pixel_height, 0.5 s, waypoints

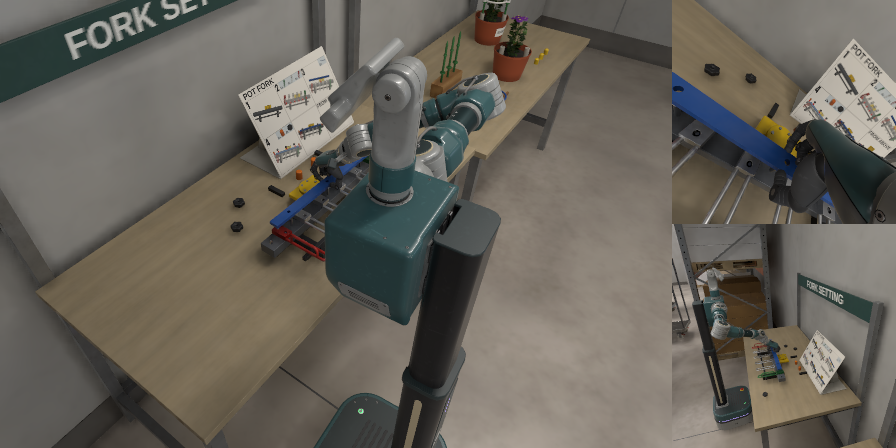R -27 976 1163, -1 100 -1, -79 0 61, 15, tips 18 26 107, 18 66 108, 6 45 63, -10 43 55, -22 42 51. Base. Camera 1074, 0 70 71, 100 0 0

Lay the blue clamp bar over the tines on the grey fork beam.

R327185095500500500485t501514494i502486493m500500500r500499500l501500500 B500500500
